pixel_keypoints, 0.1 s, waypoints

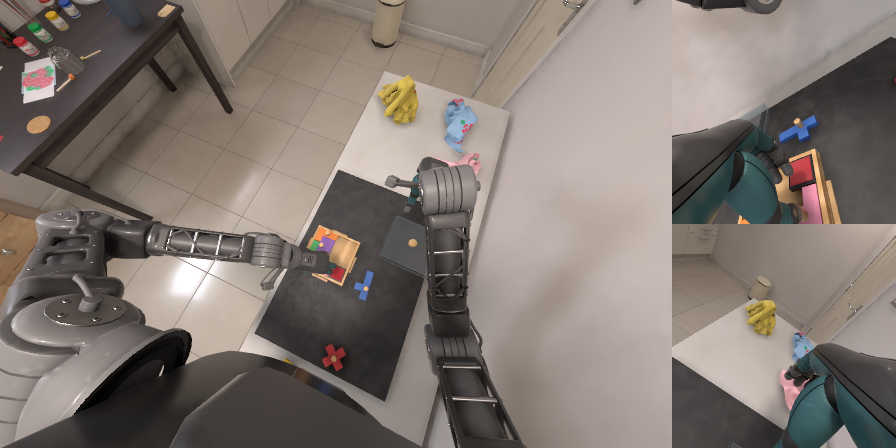R 201 -89 569, 0 31 95, 41 -87 28, 96, tips 15 -12 123, 21 106 124, 4 106 125, -13 107 122. L -54 141 720, 6 25 97, -99 -9 8, 31, tips 15 -24 125, 24 -70 125, 6 -70 125, -10 -40 66. Camera 824, 0 -31 -95

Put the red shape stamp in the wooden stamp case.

R597406500 L481601447480597456492602454t500500500i500500500m500500500r500500500
